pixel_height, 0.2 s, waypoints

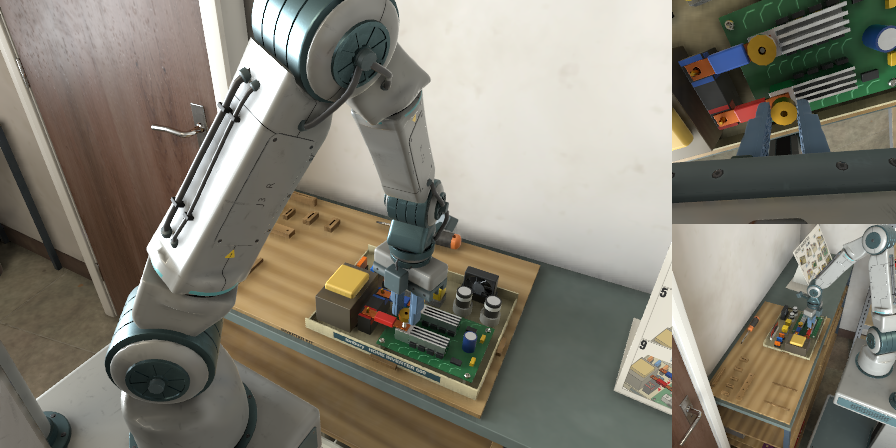R 104 613 612, 0 100 0, 72 0 -69, 24. Base. Camera 702, -1 57 82, 100 2 0

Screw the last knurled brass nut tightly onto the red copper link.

R405312085499500501476 B500500500
